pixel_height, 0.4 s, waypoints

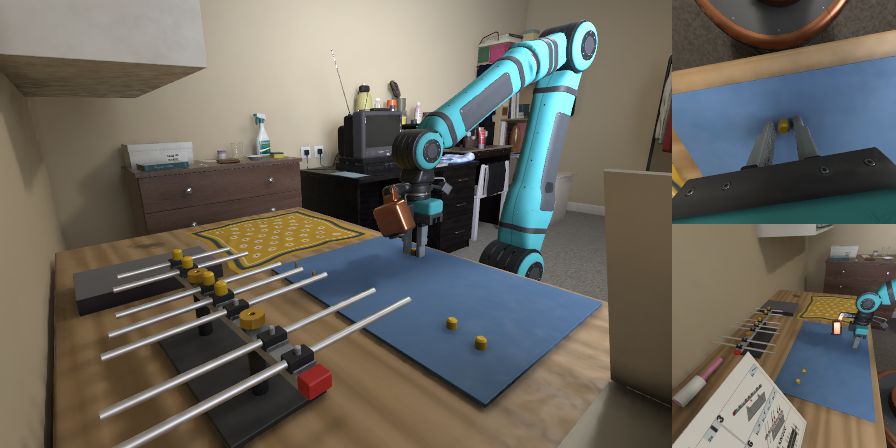R 169 283 764, 0 100 0, 66 0 -75, 26. Base. Camera 303, -1 27 96, 100 3 0

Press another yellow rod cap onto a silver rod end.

R413249020500500500474 B500500500
